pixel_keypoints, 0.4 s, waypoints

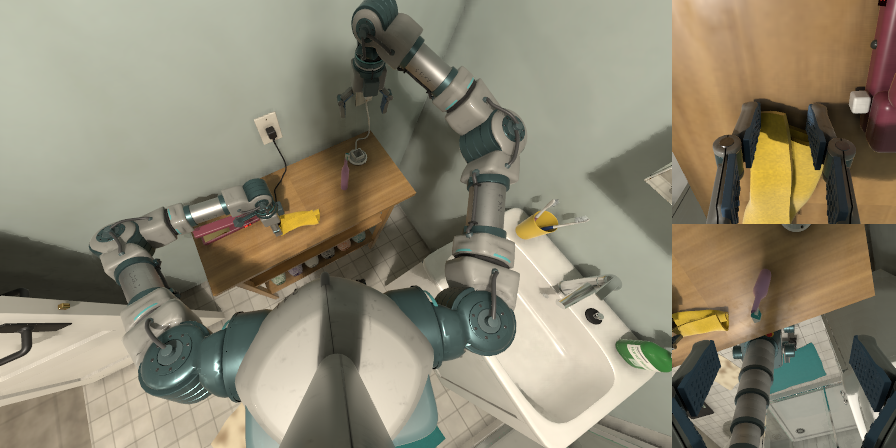R 71 -293 660, 0 36 93, 99 -13 5, 96. L -209 10 882, 2 42 91, -38 -84 40, 36. Base. Head -8 69. Camera 1666, 0 -36 -93

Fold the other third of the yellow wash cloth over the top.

R531269500 L432483497440500493442513502
